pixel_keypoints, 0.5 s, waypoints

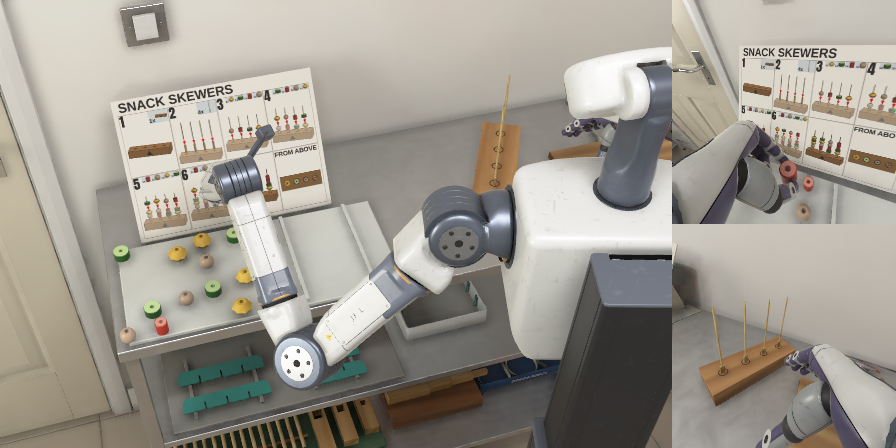R 512 -153 1747, -47 65 60, -30 -75 59, 96, tips 15 -12 123, 21 106 124, 4 106 125, -13 107 122, -28 104 102. L -185 -63 1639, 30 34 89, 81 40 -43, 11, tips 15 -28 124, 15 -63 126, 7 -44 64, -10 -42 58, -22 -41 52. Base. Camera 1261, -1 -72 -69

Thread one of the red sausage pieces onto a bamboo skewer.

R781326500 L424371518454417514448410512t501492498i501508498m500500500r500500500l500500500 B500500500
